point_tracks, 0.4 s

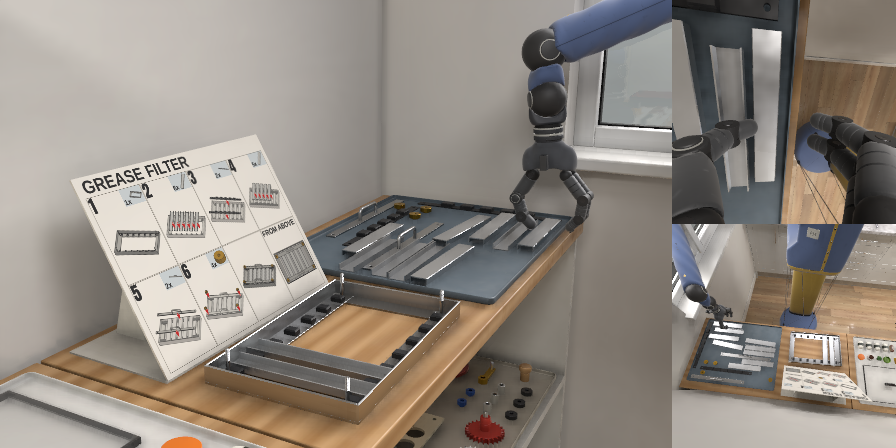R 458 -2 1612, 10 97 23, 86 3 -50, 65, tips 0 -45 172, 15 42 172, -15 42 172. Base. Camera 488, -1 -96 -28
0: (548.6, 166.1, 1.584)
1: (530.8, 221.3, 1.633)
2: (571.1, 222.4, 1.590)
3: (0.000, -0.045, 0.172)
4: (0.015, 0.042, 0.172)
5: (-0.015, 0.042, 0.172)
base: (0.000, 0.000, 0.000)

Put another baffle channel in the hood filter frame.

0: (550.9, 170.2, 1.584)
1: (533.4, 225.2, 1.632)
2: (572.6, 226.5, 1.591)
3: (0.000, -0.042, 0.169)
4: (0.015, 0.042, 0.171)
